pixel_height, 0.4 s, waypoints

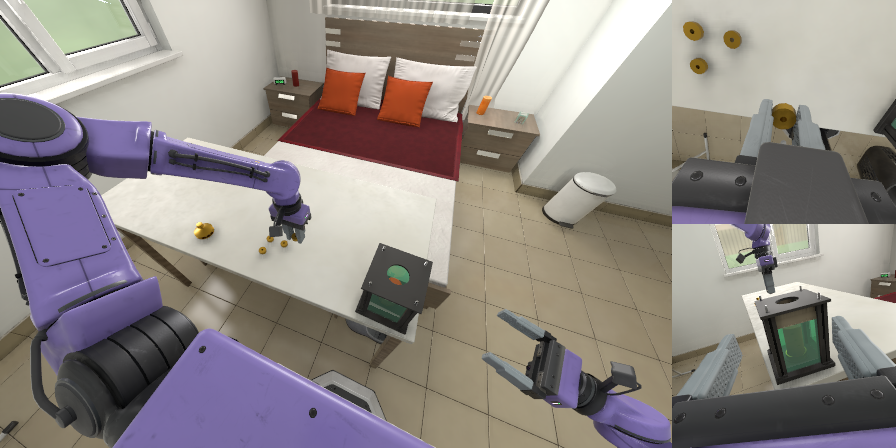R 330 500 115, -77 -4 63, 63 0 77, 94. L -118 538 394, 1 100 -1, 93 -1 -36, 25. Base. Camera 689, 0 77 63, 100 0 0

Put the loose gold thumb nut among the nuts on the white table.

R499336189 L272246068500500501495 B500500500
